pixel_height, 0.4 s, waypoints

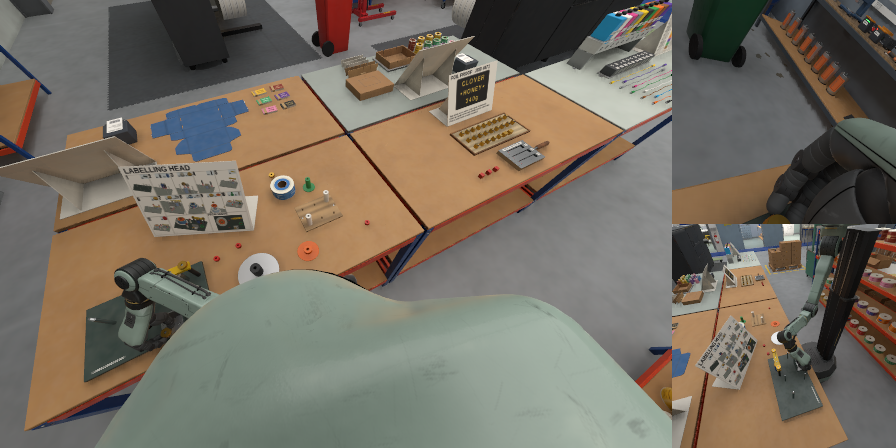R -563 812 67, 0 100 0, -41 0 -91, 25, tips 19 33 149, 30 78 150, 8 77 150, -13 48 80. Base. Head -27 59. Camera 859, 0 86 51, 100 0 0

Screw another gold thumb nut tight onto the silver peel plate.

R163331046500522500488t501512497i500494499m500493498r500500498 B500500500
